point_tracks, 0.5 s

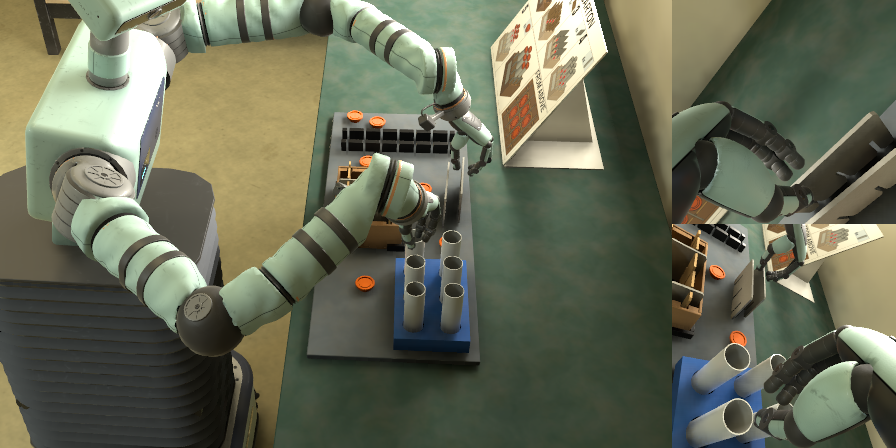R 123 22 1398, 2 73 68, 66 -52 54, 13, tips 13 27 104, 20 52 106, 5 52 105. L 232 -103 1658, -16 71 69, -98 -20 -2, 13, tips 12 -26 105, 20 -52 105, 6 -52 106. Base. Camera 1146, -2 -73 -68
0: (419.7, 177.0, 1.316)
1: (409.5, 243.2, 1.390)
2: (422.7, 231.7, 1.407)
3: (0.013, 0.027, 0.104)
4: (0.020, 0.052, 0.106)
5: (0.005, 0.052, 0.105)
10: (481.9, 112.6, 1.575)
11: (455.0, 163.6, 1.657)
12: (473.0, 167.3, 1.658)
13: (0.012, -0.026, 0.105)
14: (0.020, -0.052, 0.105)
15: (0.006, -0.052, 0.106)
base: (0.000, 0.000, 0.000)

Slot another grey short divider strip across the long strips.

0: (419.5, 176.9, 1.316)
1: (409.4, 243.2, 1.389)
2: (422.6, 231.6, 1.407)
10: (481.9, 117.7, 1.581)
11: (456.5, 168.5, 1.664)
12: (471.8, 171.6, 1.664)
13: (0.012, -0.030, 0.105)
14: (0.020, -0.049, 0.105)
15: (0.006, -0.048, 0.106)
